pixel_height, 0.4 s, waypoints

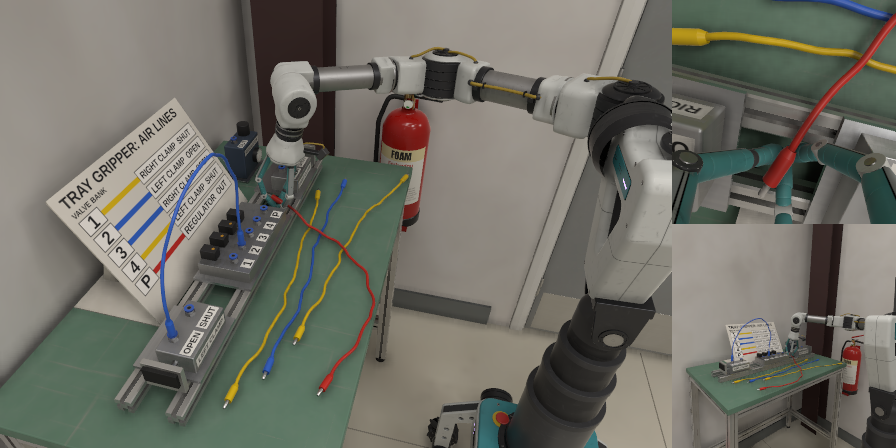R -135 706 969, -19 98 9, -51 -3 -86, 0, tips 0 -6 199, 4 2 200, -5 2 200. Camera 740, 1 62 78, 100 -1 0

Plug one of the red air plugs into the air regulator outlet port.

R276204033500500500523t500488499i511507500m490507500
